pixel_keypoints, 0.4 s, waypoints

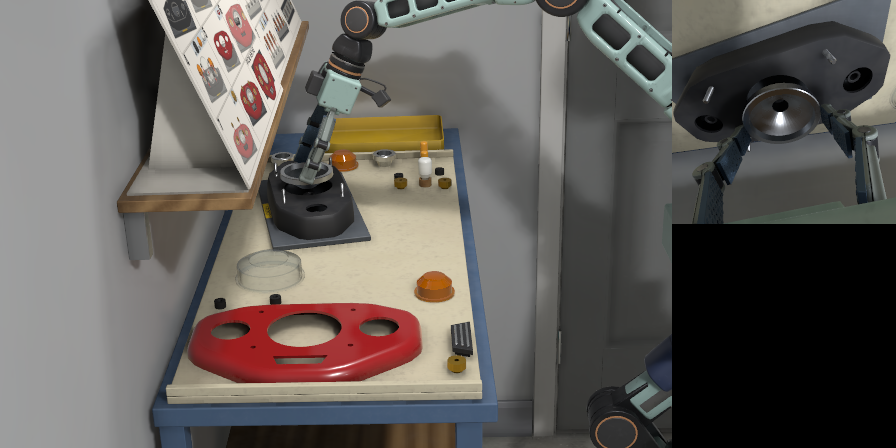R -55 -108 2023, -37 87 32, 12 39 -91, 94. Base. Camera 809, -5 -92 -40

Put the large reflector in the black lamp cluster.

R494334505467408502472438507 B500500500
